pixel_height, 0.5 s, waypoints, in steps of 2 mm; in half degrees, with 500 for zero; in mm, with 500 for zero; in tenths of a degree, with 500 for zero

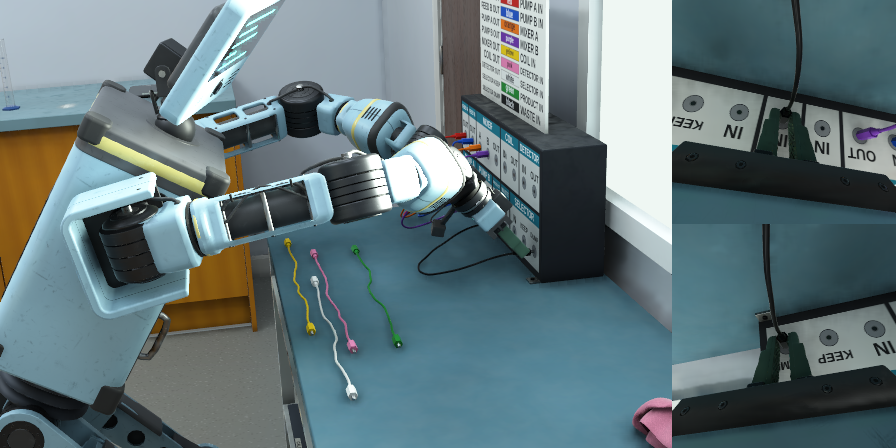R 299 620 1661, 64 76 9, -14 1 99, 13. L 277 619 1833, 64 76 9, -13 0 99, 13. Base. Camera 1540, -2 32 95, 100 6 0

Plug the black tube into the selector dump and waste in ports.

R526247459500500500487 L499217461500500500487 B500500500
